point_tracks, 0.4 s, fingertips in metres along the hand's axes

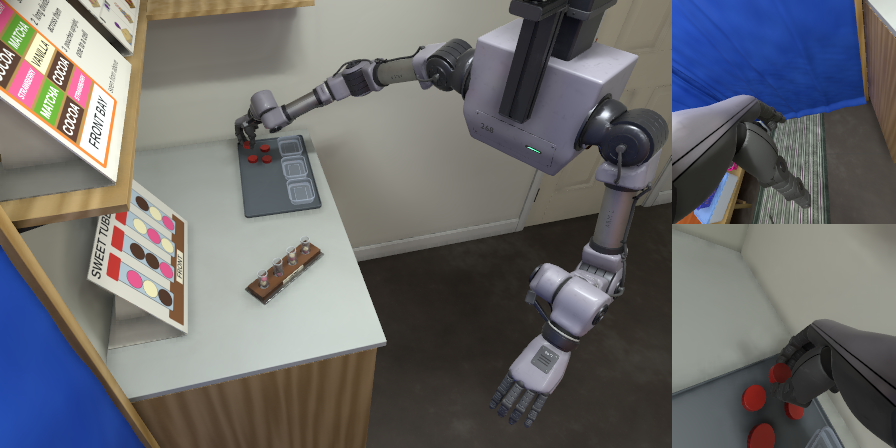R -318 -290 1709, 0 72 70, -74 -47 48, 26, tips 15 26 124, 22 67 126, 5 68 125, -12 41 57, -27 39 52. L 354 324 939, 0 72 70, 72 -48 50, 96, tips 15 12 123, 26 -105 124, 5 -106 125, -16 -106 122, -40 -102 103. Base. Camera 1040, 0 -72 -70
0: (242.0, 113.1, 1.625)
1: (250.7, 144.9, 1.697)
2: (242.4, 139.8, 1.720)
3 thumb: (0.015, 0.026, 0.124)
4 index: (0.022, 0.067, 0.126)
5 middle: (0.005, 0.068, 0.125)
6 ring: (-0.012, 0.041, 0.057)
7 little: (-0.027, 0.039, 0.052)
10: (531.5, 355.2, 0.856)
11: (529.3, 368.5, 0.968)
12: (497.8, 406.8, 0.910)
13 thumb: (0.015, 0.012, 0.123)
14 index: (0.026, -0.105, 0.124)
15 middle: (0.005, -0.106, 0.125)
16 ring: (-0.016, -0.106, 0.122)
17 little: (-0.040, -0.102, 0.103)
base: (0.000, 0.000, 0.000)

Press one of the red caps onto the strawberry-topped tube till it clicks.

0: (244.1, 125.2, 1.547)
1: (251.8, 157.1, 1.623)
2: (245.9, 153.5, 1.638)
3 thumb: (0.018, 0.051, 0.116)
4 index: (0.021, 0.053, 0.122)
5 middle: (0.005, 0.055, 0.121)
6 ring: (-0.012, 0.042, 0.056)
7 little: (-0.028, 0.040, 0.051)
10: (531.7, 355.2, 0.856)
11: (529.5, 368.6, 0.968)
12: (497.9, 406.8, 0.910)
